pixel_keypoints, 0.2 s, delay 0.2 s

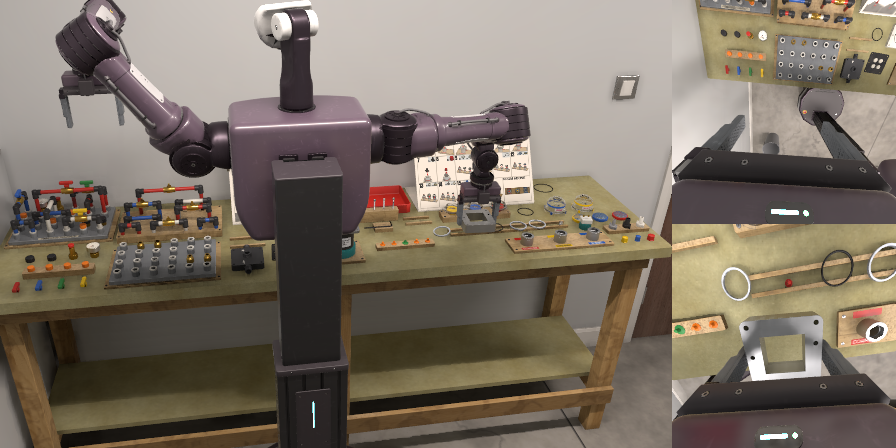R 428 -12 2019, -1 87 49, 100 -4 8, 95. L -585 -251 1613, -1 88 48, 99 -7 14, 110. Base. Camera 1064, 0 -87 -49

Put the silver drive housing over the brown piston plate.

R617418483596474484630472484 L252273501288343500233347501 B500500500
